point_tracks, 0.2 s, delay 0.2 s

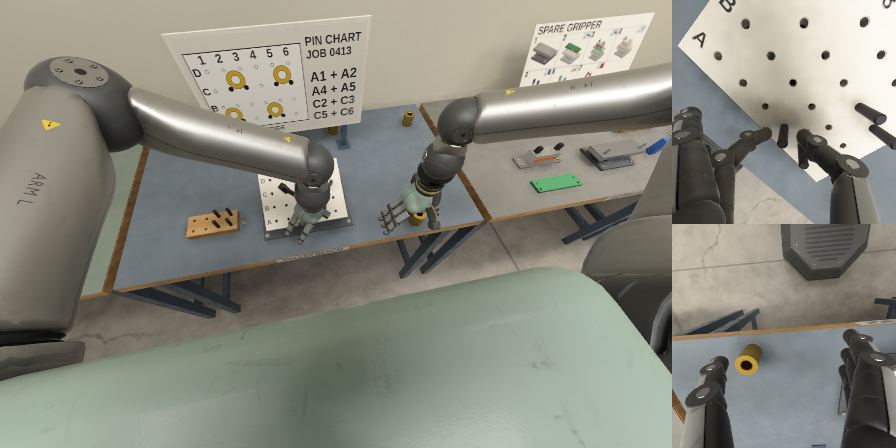R 209 -13 655, 0 49 87, -98 17 -9, 126, tips 0 -75 145, 23 74 147, 0 74 147, -23 74 147. L -74 -34 706, -11 14 98, 56 -81 18, 28, tips 0 24 145, 23 -93 137, 0 -22 147, -23 -91 138. Base. Camera 1511, 0 -49 -87
0: (422.5, 193.0, 0.550)
1: (432.7, 214.1, 0.662)
2: (383.9, 222.8, 0.648)
3: (0.000, -0.075, 0.145)
4: (0.023, 0.074, 0.147)
5: (0.000, 0.074, 0.147)
6: (-0.023, 0.074, 0.147)
10: (311.1, 203.3, 0.588)
11: (315.2, 205.8, 0.710)
12: (306.3, 218.3, 0.701)
13: (0.000, 0.024, 0.145)
14: (0.023, -0.093, 0.137)
15: (0.000, -0.022, 0.147)
16: (-0.023, -0.091, 0.138)
base: (0.000, 0.000, 0.000)

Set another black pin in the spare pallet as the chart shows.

0: (422.5, 193.0, 0.550)
1: (432.8, 214.1, 0.662)
2: (383.9, 222.8, 0.648)
10: (310.7, 201.9, 0.571)
11: (315.1, 204.7, 0.693)
12: (305.8, 217.6, 0.685)
13: (0.000, 0.023, 0.145)
14: (0.023, -0.100, 0.131)
16: (-0.023, -0.102, 0.129)
